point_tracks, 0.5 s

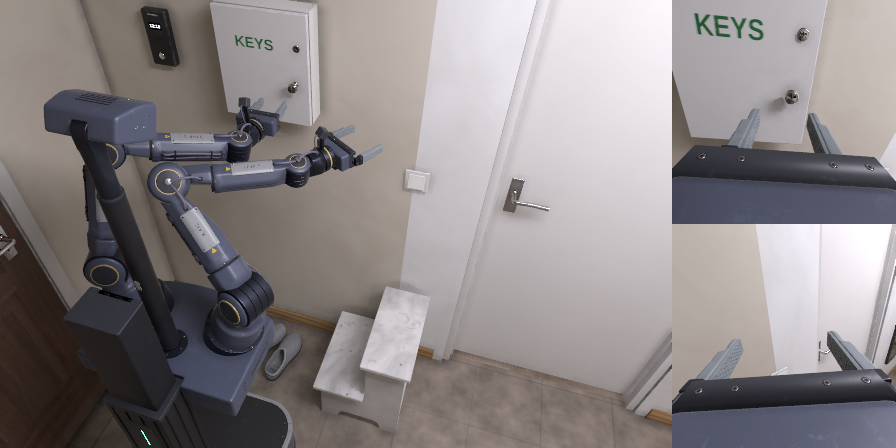R 77 -233 1391, 80 -43 42, 60 55 -58, 110. L -183 -342 1456, 31 -66 69, 95 21 -22, 60. Camera 2156, 0 -72 -69
0: (328.0, 154.6, 1.341)
1: (348.5, 127.7, 1.429)
2: (378.6, 149.2, 1.354)
10: (253.6, 125.7, 1.373)
11: (284.2, 106.0, 1.447)
12: (258.4, 101.5, 1.465)

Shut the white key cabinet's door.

done
